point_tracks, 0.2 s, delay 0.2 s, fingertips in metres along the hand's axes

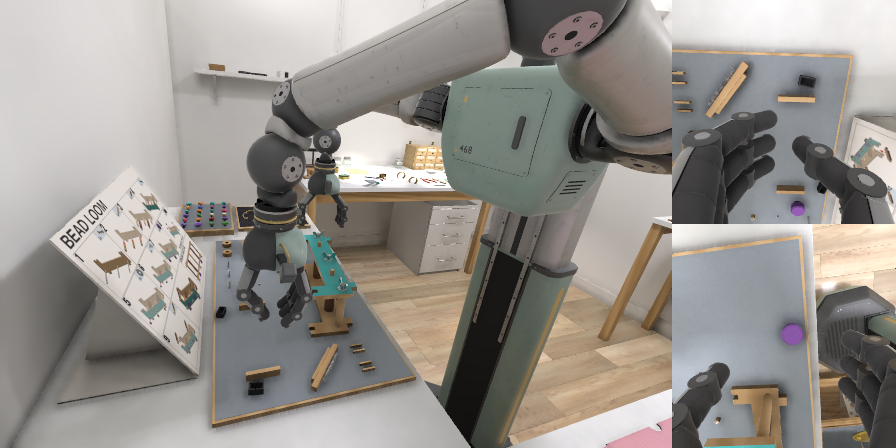R -43 -11 954, -8 93 37, 96 -3 29, 97, tips 0 -58 145, 23 57 147, 0 57 147, -23 57 146. L -98 136 508, -9 92 37, -96 3 -29, 14, tips 0 17 145, 23 -15 147, 0 -15 146, -23 -15 146. Camera 456, 9 -93 -37
0: (323.1, 180.0, 0.910)
1: (301.0, 219.9, 0.937)
2: (339.2, 218.8, 0.971)
3 thumb: (0.000, -0.058, 0.145)
4 index: (0.023, 0.057, 0.147)
5 middle: (0.000, 0.057, 0.147)
6 ring: (-0.023, 0.057, 0.146)
10: (274.4, 240.2, 0.464)
11: (262.4, 309.7, 0.503)
12: (284.0, 307.4, 0.513)
13 thumb: (0.000, 0.017, 0.145)
14 index: (0.023, -0.015, 0.147)
15 middle: (0.000, -0.015, 0.146)
16 ring: (-0.023, -0.015, 0.146)

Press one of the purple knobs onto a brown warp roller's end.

0: (323.1, 180.1, 0.909)
1: (300.8, 220.0, 0.936)
2: (339.3, 218.9, 0.970)
3 thumb: (0.000, -0.059, 0.145)
10: (258.1, 266.2, 0.431)
11: (246.2, 337.3, 0.473)
12: (269.7, 336.2, 0.479)
14 index: (0.023, -0.015, 0.146)
